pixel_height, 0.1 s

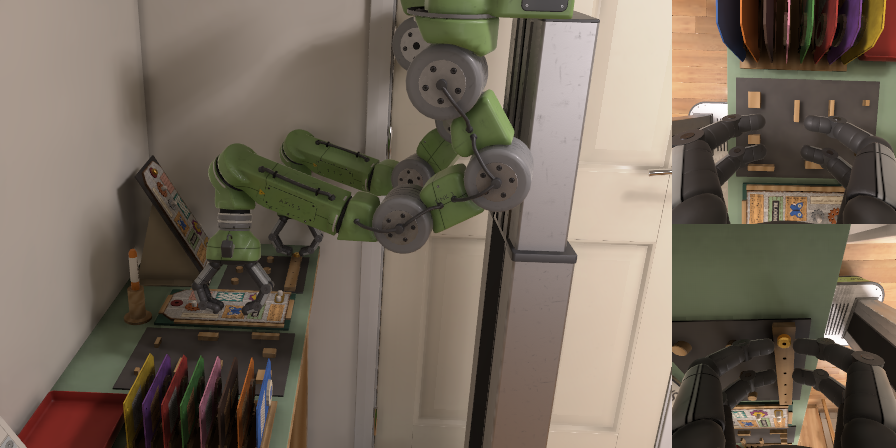R -80 709 1592, -1 96 -27, 100 0 -4, 17, tips 19 -17 131, 18 17 130, -18 16 131, -18 -16 131. L -168 622 1139, -1 95 -31, -100 0 4, 37, tips 18 27 130, 18 -26 131, -18 -26 131, -18 26 131. Base. Camera 727, 1 37 93, 100 -2 0

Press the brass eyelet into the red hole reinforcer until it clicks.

R295256014500500500490t500505500i500495500m500495500r500505500 L232313104500500500499t500499500i500500500m500499500r500501500 B500500500
